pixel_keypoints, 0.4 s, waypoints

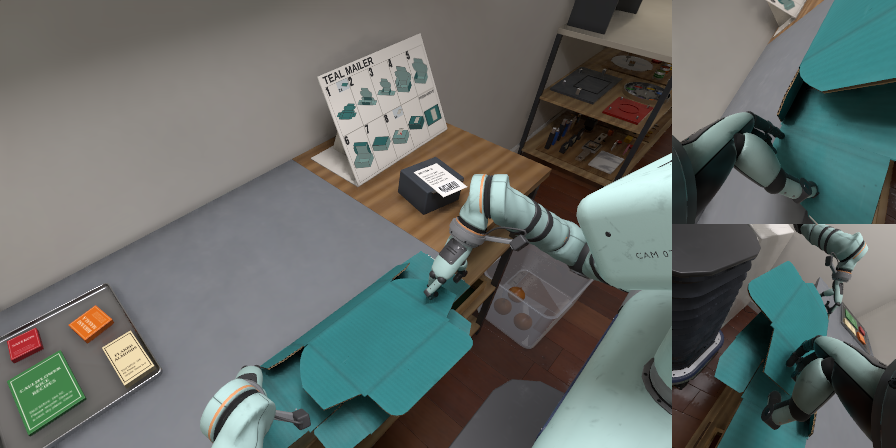R 209 125 822, 11 67 74, -82 48 -31, 26, tips 13 13 90, 13 66 91, 5 37 62. L -131 300 721, 0 72 69, 25 67 -70, 50, tips 18 4 103, 13 -81 106, 5 -37 63. Base. Camera 1575, 0 -73 -68

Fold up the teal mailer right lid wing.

R602489476609545476587563478t500500500i499500500m500500500 L411715506424792511420745497t500500500i501510502m500500500 B500500500
